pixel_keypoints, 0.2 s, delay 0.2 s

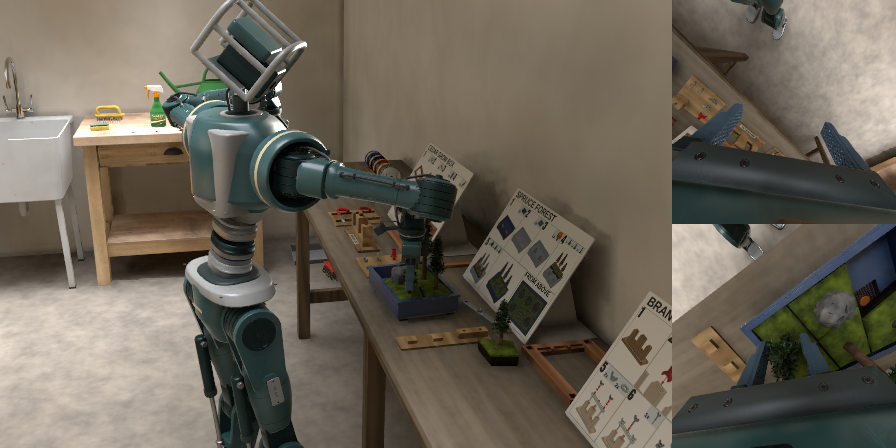R 190 149 1923, -1 94 33, 11 -33 94, 44. L -194 -198 2231, 0 94 34, -75 -22 62, 110. Base. Camera 877, 0 -94 -34

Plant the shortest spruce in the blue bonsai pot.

R574520500572594496572576504 L434341500 B500500500
